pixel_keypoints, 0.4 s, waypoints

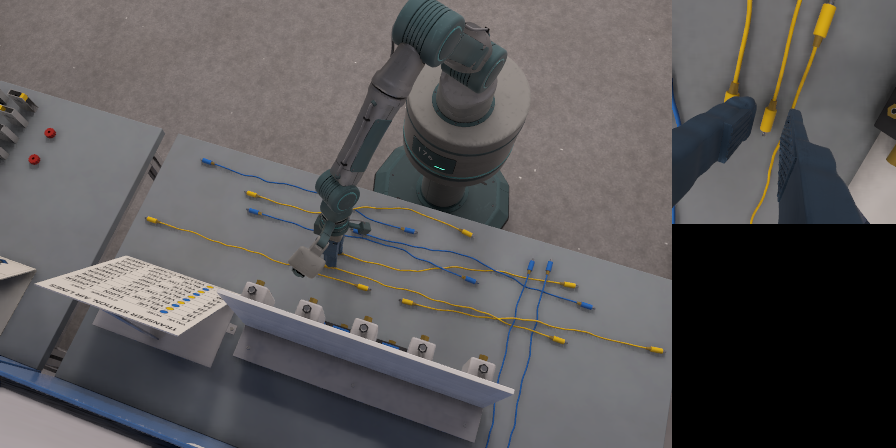R -13 89 1456, -6 65 76, -32 70 -63, 26. Base. Camera 1437, -5 -37 -93

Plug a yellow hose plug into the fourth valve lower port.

R496520529495557524491571530 B500500500
